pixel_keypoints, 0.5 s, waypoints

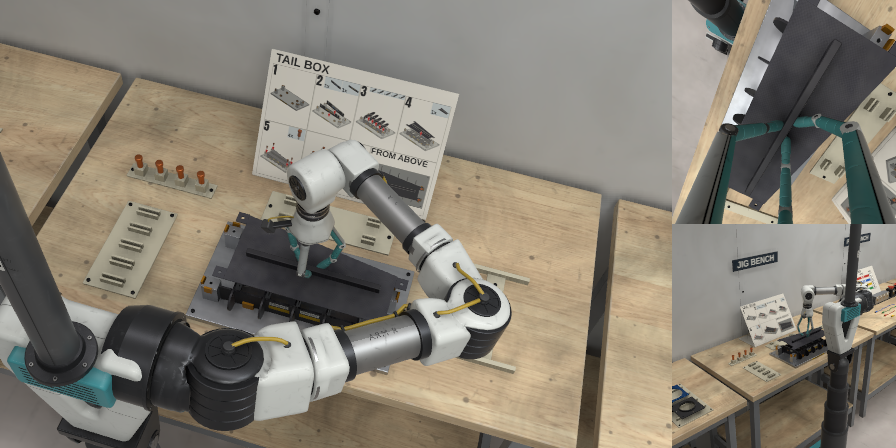R -53 91 1570, -6 58 81, 31 -76 57, 20, tips 0 -7 199, 17 12 197, -17 13 198. Base. Camera 1446, 6 -58 -81

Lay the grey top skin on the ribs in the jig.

R464524508460583509465562506t500512495i503493499m498493499 B500500500
